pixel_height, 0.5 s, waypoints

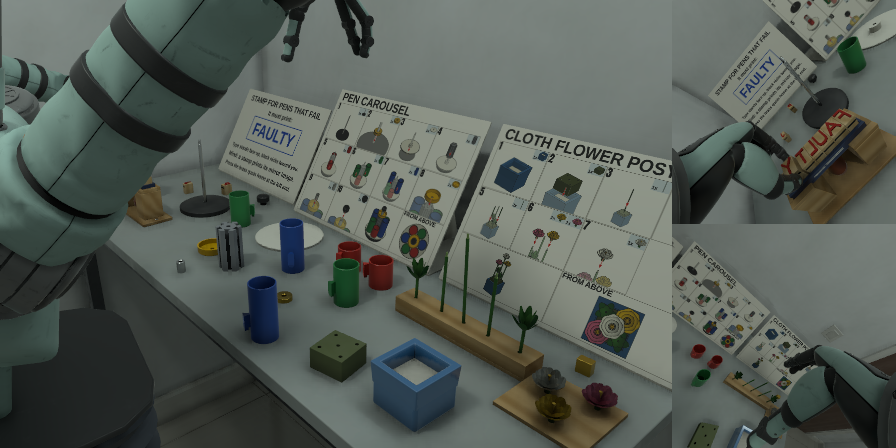R -14 98 768, 0 100 0, 87 0 49, 81, tips 13 -10 103, 18 89 104, 3 89 105. L -480 427 1355, 0 100 0, -78 0 -62, 9, tips 12 -24 104, 13 -53 105, 5 -38 53. Base. Camera 530, 0 39 92, 100 1 0

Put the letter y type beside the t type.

R324050432500500500500 L130167097500500500491t501489497i502510497m500500500 B500500500
